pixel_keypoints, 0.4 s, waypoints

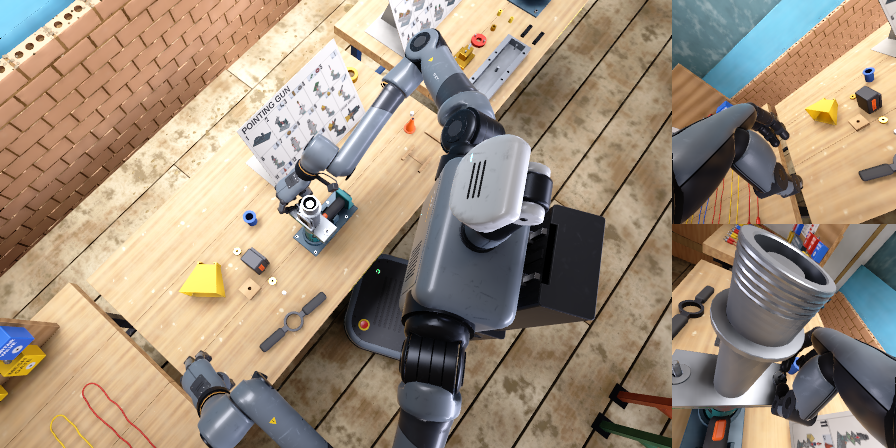R -117 -53 1200, 6 39 92, -92 39 -10, 7, tips 18 28 108, 25 59 108, 6 44 65, -13 42 58. L -264 328 912, 0 30 96, 81 57 -18, 54, tips 17 -12 123, 27 -82 125, 6 -82 125, -13 -41 67. Base. Camera 1302, 0 -29 -96

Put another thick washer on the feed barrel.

R452444509462472507457475508t501504498i500496498m500500500r500499500 L363724500392733501369705500t500500500i500500500m500500500r500500499 B500500500
